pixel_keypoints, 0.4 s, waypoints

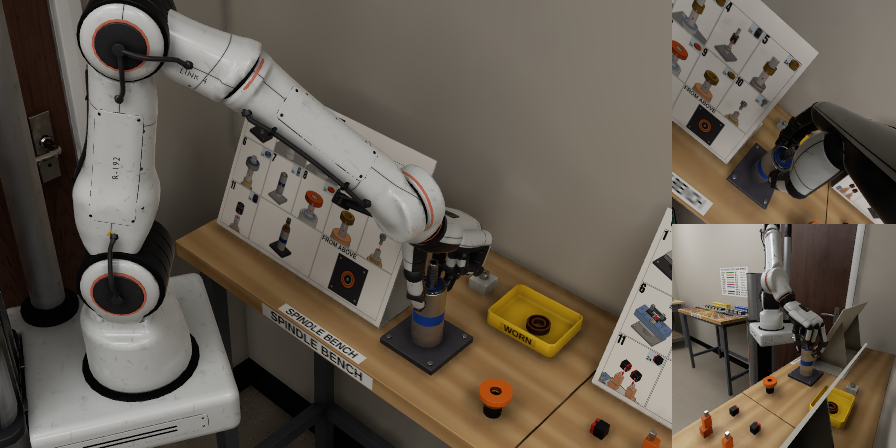R 151 99 1479, 0 78 62, 58 -50 64, 43, tips 21 31 177, 34 96 178, 9 95 178, -15 61 79, -31 60 73. Base. Camera 1078, 1 -80 -60

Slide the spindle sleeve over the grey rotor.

R599503500582609499605574501t500499500i500501500m500501500r500501500l501500500 B500500500
